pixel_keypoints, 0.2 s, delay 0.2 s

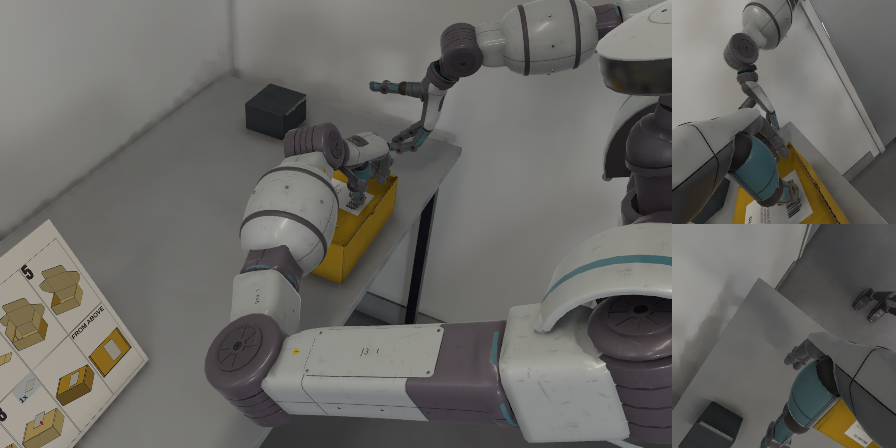R 117 -246 1626, -83 8 54, 36 83 43, 119, tips 21 -14 152, 30 128 154, 6 130 155. L 69 -80 1463, 9 54 83, -60 70 -39, 44, tips 22 -21 154, 30 -86 155, 6 -86 155. Base. Camera 1810, 4 -76 -65

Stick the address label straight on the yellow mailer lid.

R598323501540295501560377501t500500501i500502500m500500500 L535375515530444516547415513t501492499i500500500m500500500 B500500500
